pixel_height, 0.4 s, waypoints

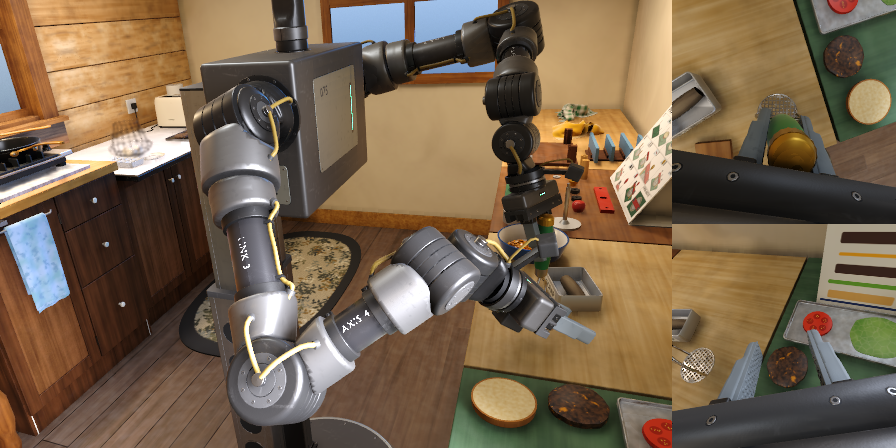R 311 442 620, 81 57 12, 15 -1 -99, 50. L 353 436 837, 22 93 -28, -78 0 -63, 29. Base. Camera 632, -3 39 92, 100 7 0

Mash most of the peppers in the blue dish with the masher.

R571322190 L543203232502467502472 B500500500
